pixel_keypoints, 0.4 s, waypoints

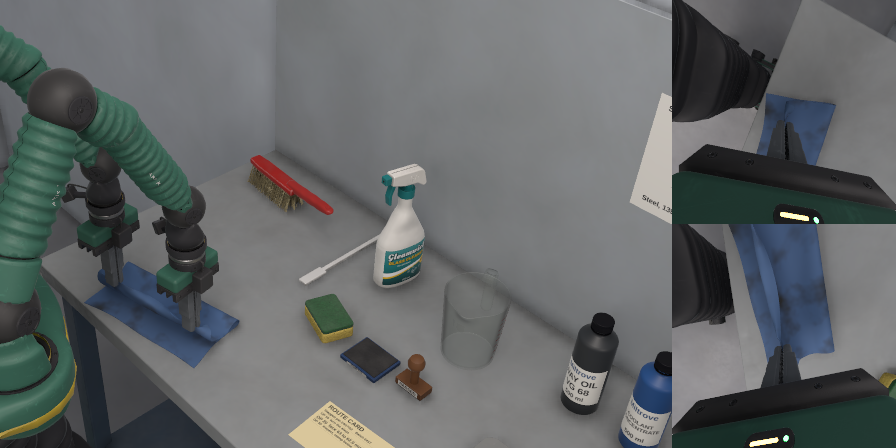R -264 178 1708, -5 80 60, 57 -47 67, 2. L -424 102 1793, -5 79 61, 57 -47 67, 2. Base. Camera 2130, 5 -79 -61

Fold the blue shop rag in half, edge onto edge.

R344602504345679505351672503 L266536504275605503270612505 B500500500
